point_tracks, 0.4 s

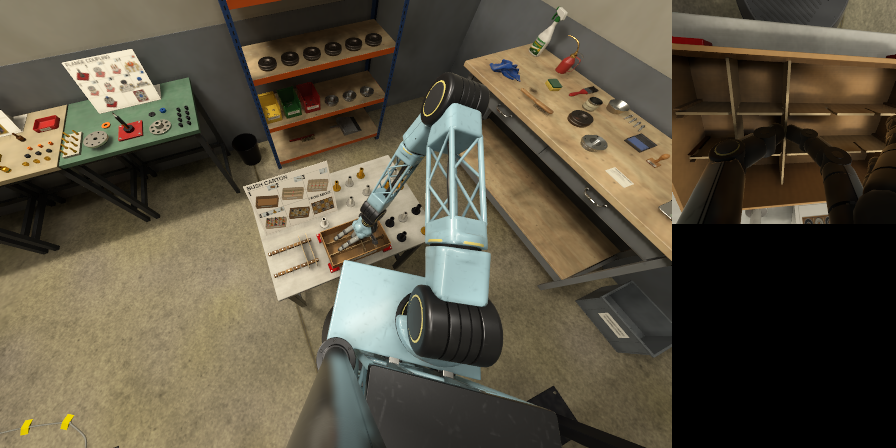R 127 71 1169, -10 46 88, -93 29 -25, 0, tips 0 -10 175, 30 126 155, 0 9 177, -30 126 156. Base. Head 13 65. Camera 1139, 0 -43 -90
0: (364.2, 226.4, 1.063)
1: (361.0, 236.0, 1.172)
2: (357.5, 237.2, 1.167)
3: (0.000, -0.010, 0.175)
4: (0.030, 0.126, 0.155)
5: (0.000, 0.009, 0.177)
6: (-0.030, 0.126, 0.156)
base: (0.000, 0.000, 0.000)
head: (0.221, 1.131)

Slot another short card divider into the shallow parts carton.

0: (364.2, 226.4, 1.063)
1: (361.2, 235.9, 1.172)
2: (357.3, 237.3, 1.166)
3: (0.000, -0.015, 0.174)
5: (0.000, 0.014, 0.177)
6: (-0.030, 0.127, 0.155)
